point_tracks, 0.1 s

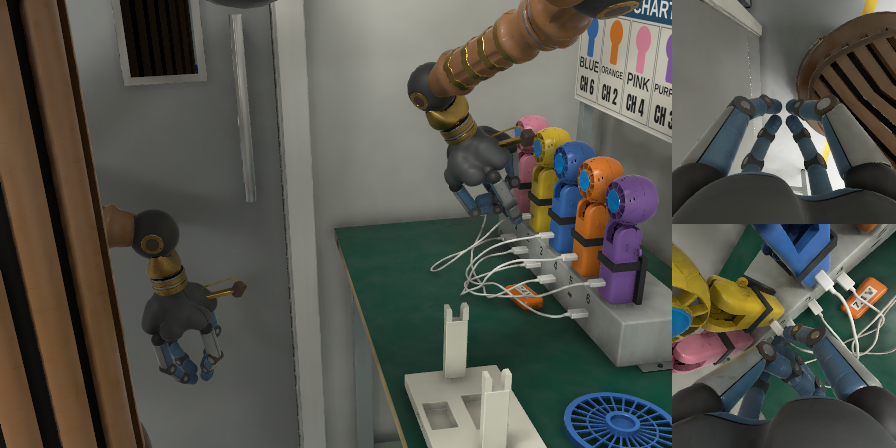R 319 -20 1268, 57 73 38, -81 57 12, 0, tips 0 35 115, 11 1 180, -1 -7 139, -10 1 179. L -250 263 1269, 16 87 46, 82 14 -56, 16, tips 0 18 179, 18 0 178, 0 -18 179, -17 0 178. Base. Camera 1386, -4 -92 -38
0: (478.8, 161.1, 1.223)
1: (515.8, 208.7, 1.267)
2: (506.4, 215.0, 1.269)
3: (0.000, 0.035, 0.115)
4: (0.011, 0.001, 0.180)
5: (-0.001, -0.007, 0.139)
6: (-0.010, 0.001, 0.179)
10: (179.6, 314.1, 1.215)
11: (204.2, 370.7, 1.259)
12: (190.2, 365.6, 1.279)
13: (0.000, 0.018, 0.179)
14: (0.018, 0.000, 0.178)
15: (0.000, -0.018, 0.179)
16: (-0.017, 0.000, 0.178)
base: (0.000, 0.000, 0.000)

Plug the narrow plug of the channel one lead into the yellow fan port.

0: (481.5, 161.1, 1.223)
1: (518.7, 208.5, 1.267)
2: (509.4, 214.9, 1.269)
3: (0.000, 0.034, 0.120)
4: (0.005, -0.001, 0.176)
5: (0.000, -0.013, 0.130)
6: (-0.003, -0.002, 0.176)
13: (0.000, 0.017, 0.178)
14: (0.018, 0.000, 0.179)
16: (-0.018, 0.000, 0.178)
